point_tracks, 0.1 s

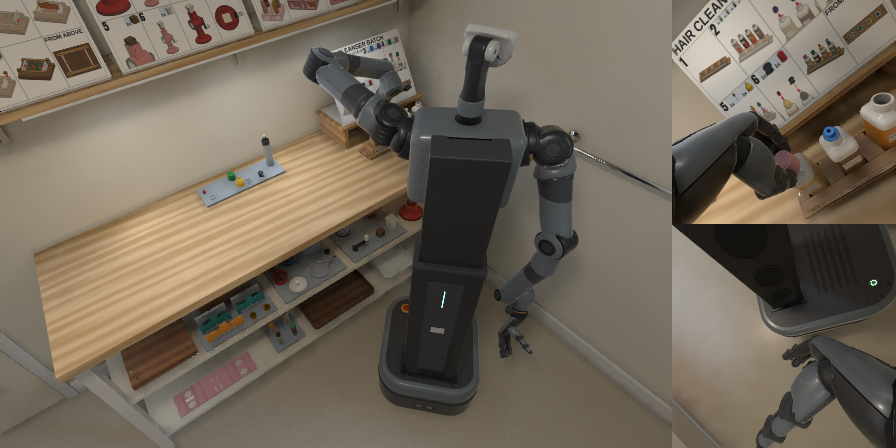R 669 476 1481, 24 93 -29, -40 37 84, 96, tips 17 -13 122, 29 106 123, 6 107 125, -18 107 121. L 170 -436 1668, 7 71 70, 59 54 -61, 23, tips 17 -28 123, 25 -68 124, 6 -68 124, -14 -43 56. Base. Camera 1896, -8 -71 -70
0: (503.3, 319.1, 1.516)
1: (527.7, 349.6, 1.432)
2: (503.3, 352.8, 1.530)
3: (0.017, -0.013, 0.122)
4: (0.029, 0.106, 0.123)
5: (0.006, 0.107, 0.125)
6: (-0.018, 0.107, 0.121)
10: (375.7, 91.7, 1.584)
11: (379.0, 120.7, 1.655)
12: (372.3, 116.7, 1.681)
13: (0.017, -0.028, 0.123)
14: (0.025, -0.068, 0.124)
15: (0.006, -0.068, 0.124)
16: (-0.014, -0.043, 0.056)
base: (0.000, 0.000, 0.000)

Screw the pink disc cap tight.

0: (503.3, 319.0, 1.516)
1: (527.7, 349.6, 1.432)
2: (503.3, 352.7, 1.530)
10: (375.4, 92.1, 1.584)
11: (376.4, 120.7, 1.659)
12: (374.6, 117.3, 1.678)
13: (0.019, -0.050, 0.116)
14: (0.024, -0.057, 0.121)
15: (0.006, -0.058, 0.120)
16: (-0.013, -0.042, 0.057)
